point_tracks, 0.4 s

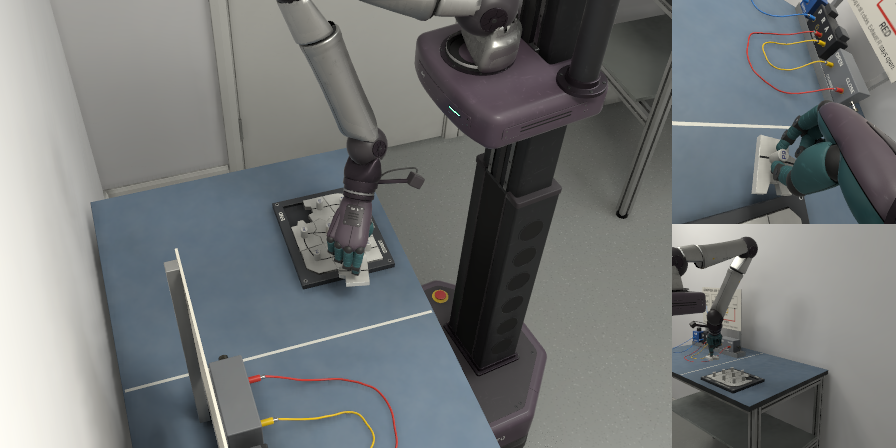R 41 77 1657, 0 68 73, -27 71 -65, 1, tips 14 37 123, 18 62 124, 6 43 74, -10 40 66, -21 39 59. Camera 1378, 0 -68 -74
0: (357.6, 220.8, 1.569)
1: (357.6, 258.9, 1.664)
2: (354.9, 266.9, 1.650)
3: (0.014, 0.037, 0.123)
4: (0.018, 0.062, 0.124)
5: (0.006, 0.043, 0.074)
6: (-0.010, 0.040, 0.066)
7: (-0.021, 0.039, 0.059)

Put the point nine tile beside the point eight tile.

0: (342.8, 202.6, 1.598)
1: (345.7, 242.2, 1.691)
2: (337.9, 247.0, 1.683)
3: (0.015, 0.041, 0.122)
4: (0.018, 0.059, 0.123)
